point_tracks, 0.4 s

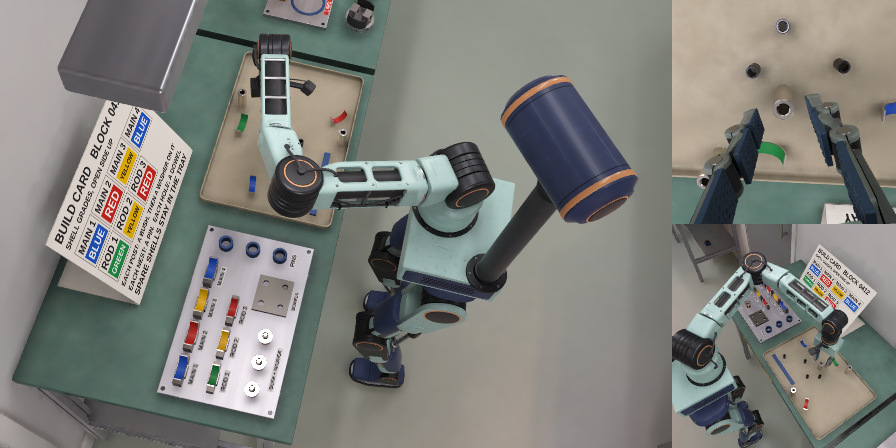R -157 -251 1808, -10 42 90, 12 91 -40, 45. Base. Camera 1641, 10 -42 -90
0: (271.9, 92.4, 1.700)
1: (269.7, 109.5, 1.821)
2: (272.0, 131.8, 1.795)
base: (0.000, 0.000, 0.000)

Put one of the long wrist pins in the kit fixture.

0: (271.7, 95.8, 1.713)
1: (269.7, 113.9, 1.833)
2: (271.7, 133.4, 1.811)
